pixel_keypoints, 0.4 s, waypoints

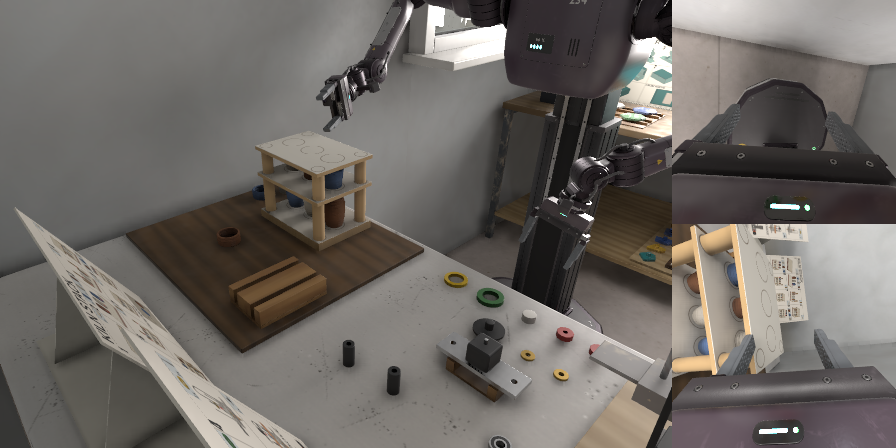R -28 -286 1250, -39 59 -71, -19 -81 -56, 76. L 512 64 1188, -27 84 47, -68 -51 52, 110. Base. Camera 1322, -1 -87 -49

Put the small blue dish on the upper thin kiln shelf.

R498284470480346497459301503 L731475500 B500500500
